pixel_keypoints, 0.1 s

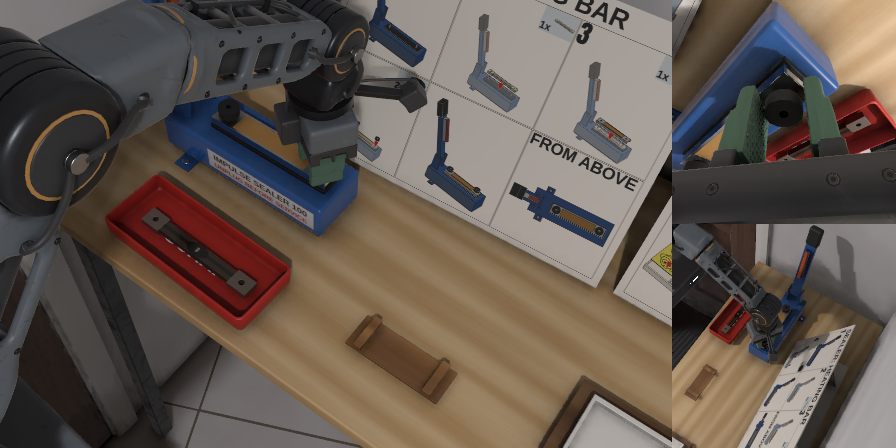R -18 -73 939, -2 58 82, 31 78 -54, 31. Camera 815, 2 -58 -81

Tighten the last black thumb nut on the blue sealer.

R483292500468387496499422504
